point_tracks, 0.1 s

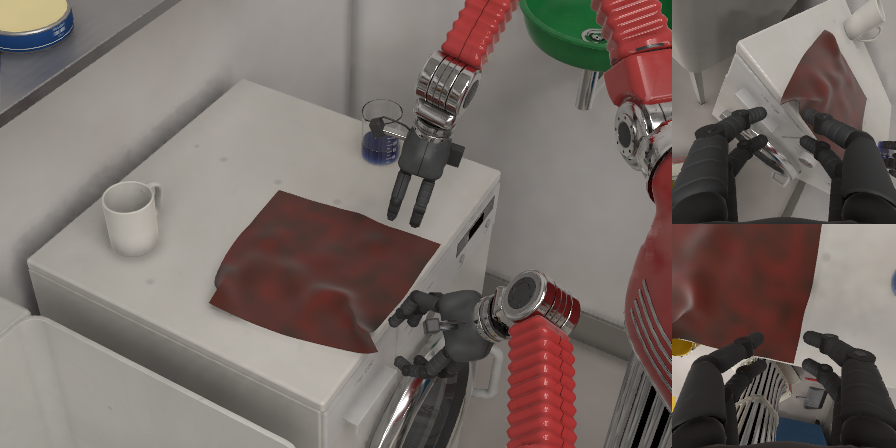R 113 -31 1580, -18 70 69, 27 -64 72, 43, tips 19 -30 147, 18 30 147, -18 30 147, -18 -30 147. L 103 163 1422, -63 26 73, -13 -96 23, 39, tips 18 28 147, 18 -27 147, -18 -27 147, -18 28 147. Camera 1973, 1 -74 -67
0: (426.6, 144.6, 1.497)
1: (403.3, 215.8, 1.558)
2: (412.3, 190.1, 1.603)
3: (0.019, -0.030, 0.147)
4: (0.018, 0.030, 0.147)
5: (-0.018, 0.030, 0.147)
6: (-0.018, -0.030, 0.147)
10: (471.2, 323.5, 1.334)
11: (405.5, 318.8, 1.429)
12: (411.8, 361.0, 1.415)
13: (0.018, 0.028, 0.147)
14: (0.018, -0.027, 0.147)
15: (-0.018, -0.027, 0.147)
16: (-0.018, 0.028, 0.147)

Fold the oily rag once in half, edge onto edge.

0: (426.7, 144.6, 1.497)
1: (403.3, 215.8, 1.557)
2: (412.3, 190.1, 1.603)
10: (469.2, 319.4, 1.333)
11: (398.6, 315.9, 1.422)
12: (415.8, 357.9, 1.421)
13: (0.018, 0.029, 0.147)
14: (0.018, -0.030, 0.147)
15: (-0.018, -0.029, 0.146)
16: (-0.018, 0.029, 0.147)
